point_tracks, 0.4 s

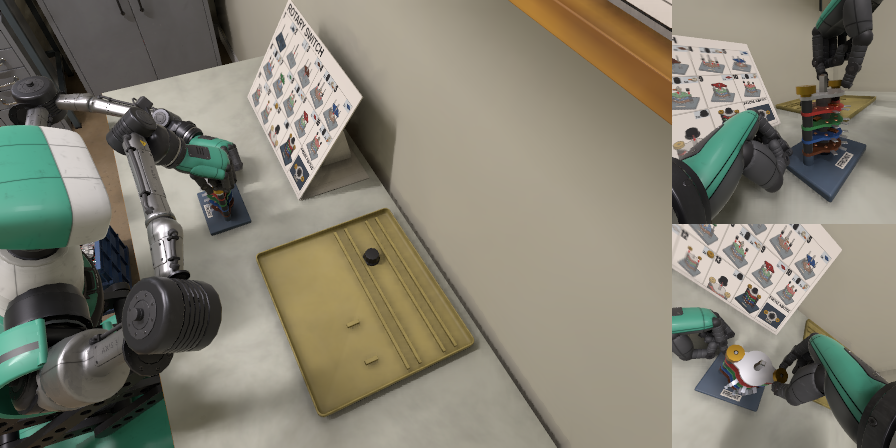R -247 -78 877, -3 58 82, 94 -26 21, 10, tips 15 29 125, 16 64 125, 7 45 74, -10 41 67, -21 41 60. L -257 -100 1019, 37 91 19, -88 27 38, 0, tips 21 -44 80, 18 -45 124, 6 -43 74, -10 -40 67, -22 -39 60. Base. Camera 806, 2 -58 -82
0: (203.8, 143.7, 0.779)
1: (209.8, 187.4, 0.873)
2: (224.3, 183.9, 0.880)
3: (0.015, 0.029, 0.125)
4: (0.016, 0.064, 0.125)
5: (0.007, 0.045, 0.074)
6: (-0.010, 0.041, 0.067)
7: (-0.021, 0.041, 0.060)
10: (208.2, 134.9, 0.996)
11: (225.9, 183.2, 1.023)
12: (232.4, 180.6, 1.015)
13: (0.021, -0.044, 0.080)
14: (0.018, -0.045, 0.124)
15: (0.006, -0.043, 0.074)
16: (-0.010, -0.040, 0.067)
17: (-0.022, -0.039, 0.060)
base: (0.000, 0.000, 0.000)

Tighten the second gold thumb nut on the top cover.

0: (203.8, 143.4, 0.778)
1: (208.5, 187.4, 0.873)
2: (225.5, 183.3, 0.880)
3: (0.005, 0.027, 0.125)
4: (0.024, 0.067, 0.125)
5: (0.007, 0.045, 0.073)
6: (-0.010, 0.041, 0.066)
10: (208.3, 135.0, 0.996)
11: (226.0, 183.2, 1.023)
12: (232.5, 180.7, 1.015)
13: (0.021, -0.044, 0.081)
14: (0.017, -0.048, 0.124)
16: (-0.010, -0.040, 0.066)
